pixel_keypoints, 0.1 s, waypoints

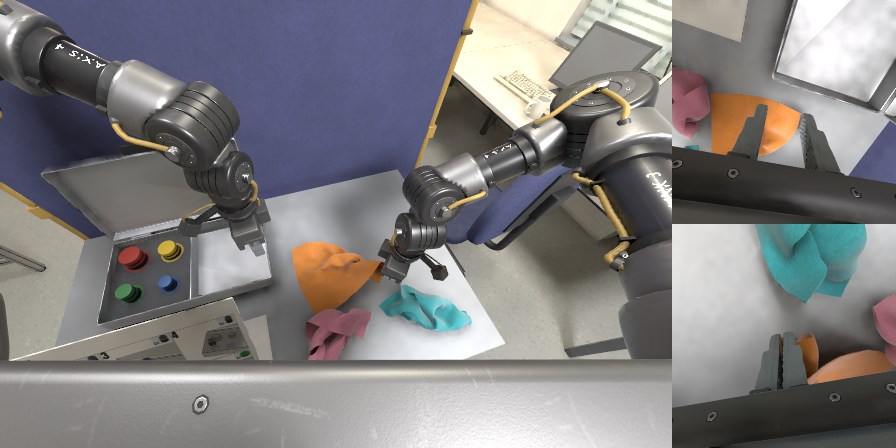R 133 119 652, -11 51 85, -42 75 -50, 2. L -171 39 549, -1 55 83, -38 -77 51, 36. Base. Head 0 56. Camera 669, 0 -56 -83

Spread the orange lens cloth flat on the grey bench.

R566524522553553515551560520 L402475500 B500500501 E499500
